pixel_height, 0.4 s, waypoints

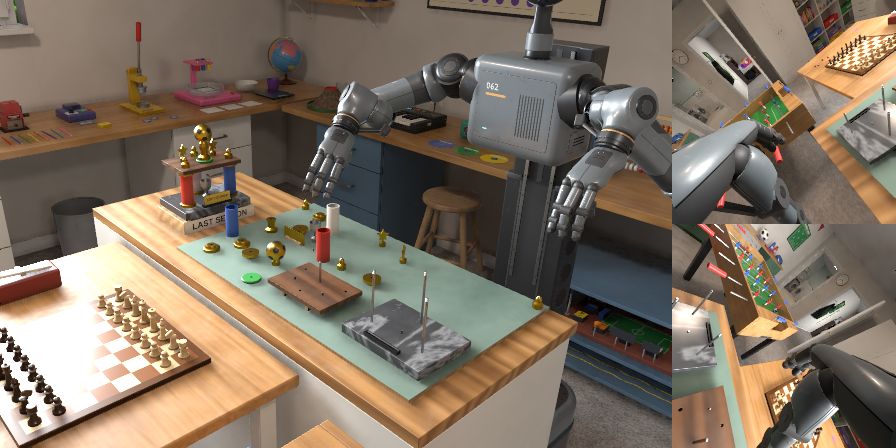R -9 501 1335, -30 95 -6, -22 -13 -97, 96, tips 17 -13 122, 29 106 123, 6 107 125, -18 107 121. L 447 445 1047, 0 100 0, 73 0 68, 96, tips 17 13 122, 29 -106 123, 6 -107 125, -18 -107 121. Base. Camera 799, 1 40 91, 100 -2 0

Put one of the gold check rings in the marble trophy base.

R329195270504528465500t500500500i500500500m500500500r500500500 L574219354 B500500500
